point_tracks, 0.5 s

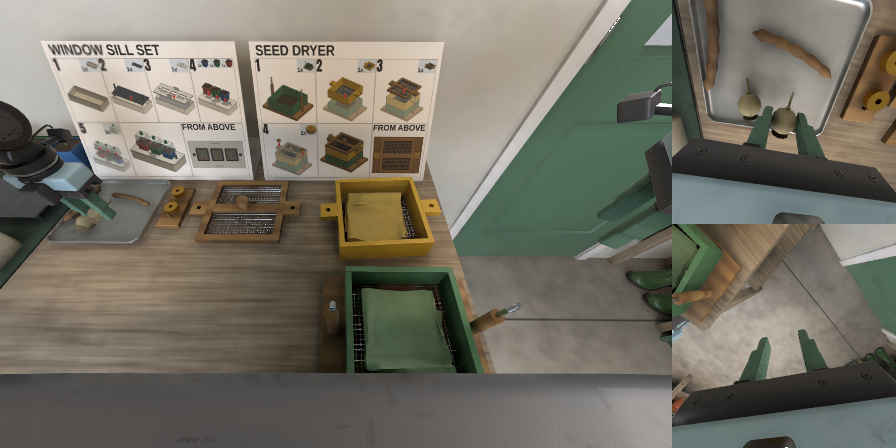R 376 2 322, 0 59 81, 52 -69 50, 40. L -507 -23 509, 0 59 81, 100 5 -4, 32. Base. Head 0 54. Camera 448, 0 -59 -81
0: (733.0, 150.5, 0.225)
1: (614.6, 240.7, 0.307)
2: (611.4, 209.8, 0.337)
10: (41.8, 168.7, 0.412)
11: (109.4, 212.7, 0.508)
12: (85.9, 211.5, 0.510)
base: (0.000, 0.000, 0.000)
head: (0.001, 0.942)

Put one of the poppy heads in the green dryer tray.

0: (732.2, 150.5, 0.225)
1: (614.1, 240.6, 0.307)
2: (611.0, 209.8, 0.337)
10: (40.1, 167.6, 0.404)
11: (108.6, 212.6, 0.500)
12: (86.1, 211.3, 0.502)
